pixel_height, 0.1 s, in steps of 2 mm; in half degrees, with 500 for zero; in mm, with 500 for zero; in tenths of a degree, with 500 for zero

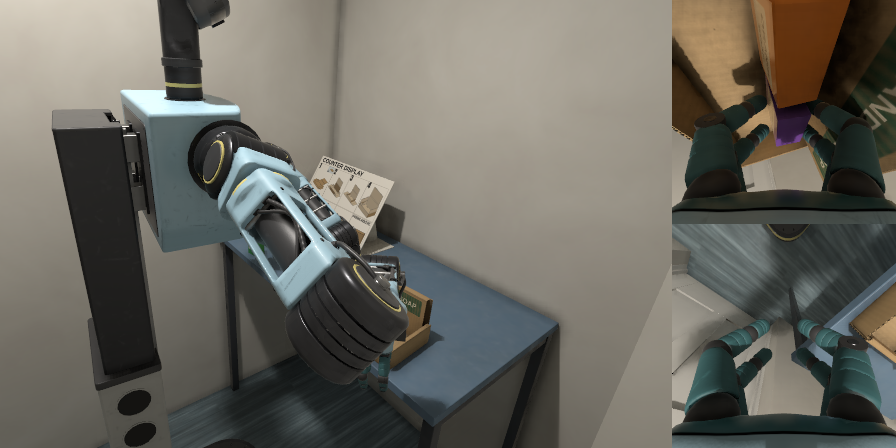R 108 562 593, 7 100 -2, 21 0 98, 28, tips 19 -22 131, 19 22 131, -19 22 131, -19 -22 131. L 135 599 856, 46 88 -8, 69 -30 66, 35, tips 19 26 130, 19 -25 130, -19 -25 130, -19 27 130. Base. Camera 1457, 2 39 92, 100 -6 0

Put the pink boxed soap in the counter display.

R374374448500500500499t500500501i500500500m500500501r500500500 L374310429500500500501t500500500i500500500m500501500r500500500 B500500500
